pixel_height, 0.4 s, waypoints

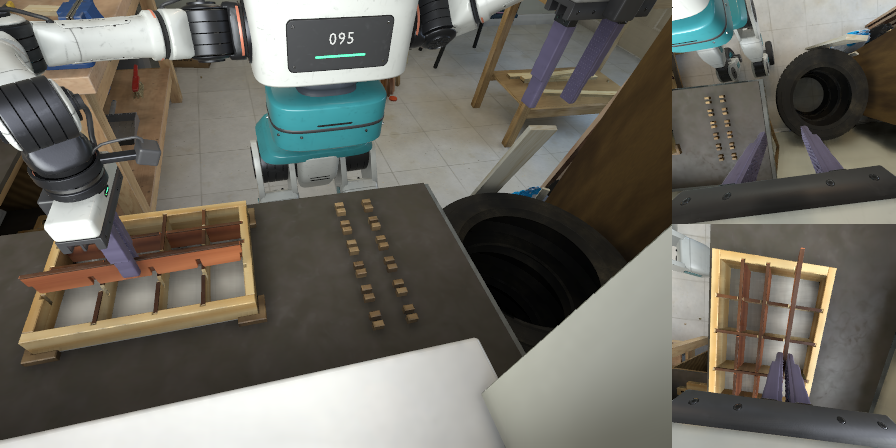R -289 470 317, -1 100 0, 23 0 -97, 5. L 352 277 528, 0 100 -1, 96 0 26, 63. Base. Camera 576, 4 75 66, 100 -5 0

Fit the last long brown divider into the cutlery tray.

R131267100500500502495 L550094298 B500500500
